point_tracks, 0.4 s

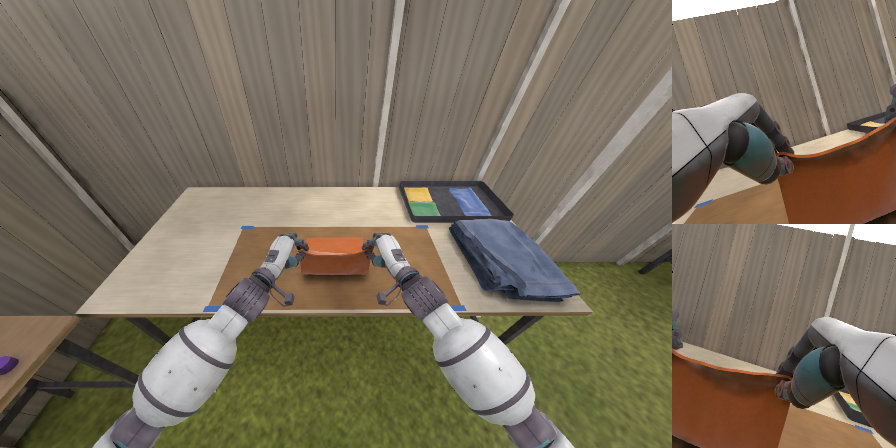R 108 88 754, -39 10 91, -1 -99 10, 0, tips 20 48 153, 30 65 155, 6 64 153. L -113 90 753, 39 10 92, 1 99 -11, 0, tips 21 -48 153, 30 -66 155, 6 -68 152. Base. Head 0 42. Camera 1549, 0 -74 -67
0: (388.8, 249.5, 0.644)
1: (367.0, 252.1, 0.753)
2: (366.9, 246.1, 0.755)
3: (0.020, 0.048, 0.153)
4: (0.030, 0.065, 0.155)
5: (0.006, 0.064, 0.153)
10: (279.6, 250.5, 0.643)
11: (301.5, 252.9, 0.752)
12: (301.5, 246.9, 0.754)
13: (0.021, -0.048, 0.153)
14: (0.030, -0.066, 0.155)
15: (0.006, -0.068, 0.152)
base: (0.000, 0.000, 0.000)
head: (-0.001, 0.732)

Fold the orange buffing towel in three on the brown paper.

0: (387.5, 228.2, 0.655)
1: (366.2, 236.0, 0.761)
2: (366.1, 230.2, 0.765)
3: (0.023, 0.063, 0.148)
4: (0.029, 0.052, 0.150)
5: (0.006, 0.063, 0.152)
10: (280.2, 228.8, 0.654)
11: (301.6, 236.7, 0.761)
12: (301.7, 230.7, 0.765)
13: (0.023, -0.063, 0.148)
14: (0.029, -0.055, 0.151)
head: (-0.001, 0.731)
